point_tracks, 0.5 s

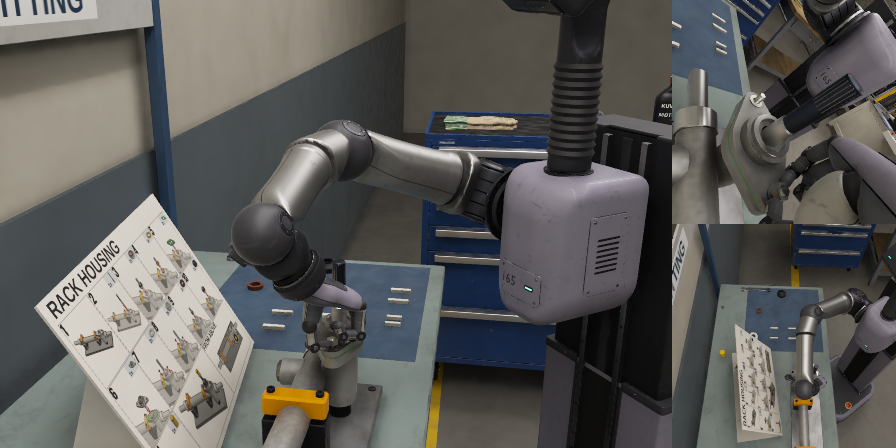R -1 159 903, 1 95 31, 88 -16 46, 6, tips 14 25 91, 15 51 92, 5 36 62, -9 34 55. Base. Camera 572, -1 -95 -31
0: (333.1, 260.1, 0.865)
1: (325.0, 350.9, 0.897)
2: (342.8, 346.1, 0.909)
3: (0.014, 0.025, 0.091)
4: (0.015, 0.051, 0.092)
5: (0.005, 0.036, 0.062)
6: (-0.009, 0.034, 0.055)
base: (0.000, 0.000, 0.000)

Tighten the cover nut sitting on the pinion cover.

0: (333.5, 260.6, 0.865)
1: (326.4, 350.1, 0.900)
2: (342.3, 347.9, 0.905)
3: (0.014, 0.028, 0.090)
4: (0.016, 0.046, 0.090)
5: (0.005, 0.036, 0.060)
6: (-0.009, 0.034, 0.053)
